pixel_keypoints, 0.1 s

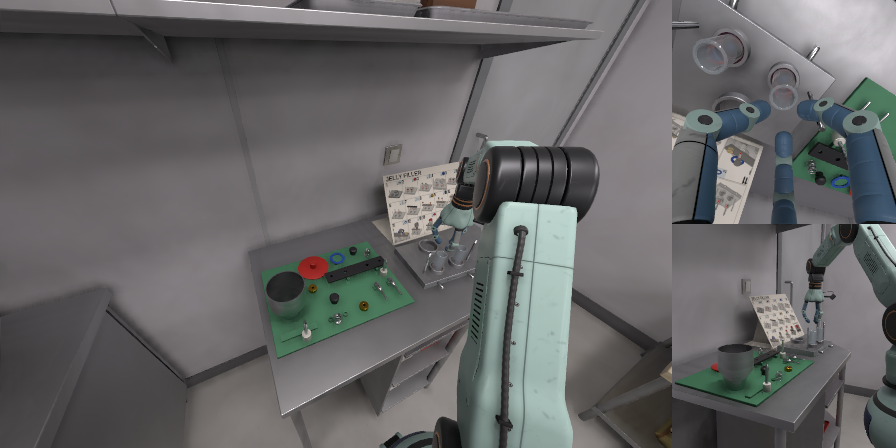R 370 63 749, 0 80 60, -93 22 -29, 29, tips 0 -23 146, 19 11 146, -20 11 146. Base. Camera 665, 0 -80 -60

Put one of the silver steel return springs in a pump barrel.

R617481505613523506599529503t500498500i502501500m498502500 B500500500
